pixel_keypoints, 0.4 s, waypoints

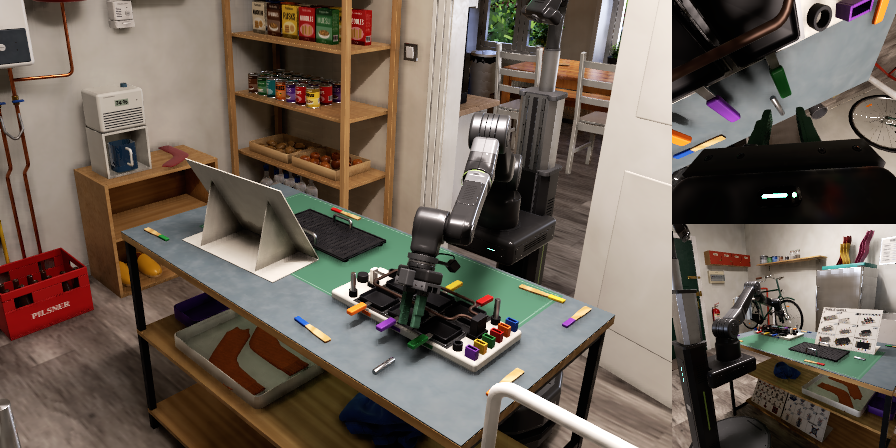R 166 219 1437, -22 97 -5, 51 7 -86, 34. Base. Camera 875, 1 -92 -40

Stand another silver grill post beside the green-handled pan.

R572607495542673490560687499 B500500500
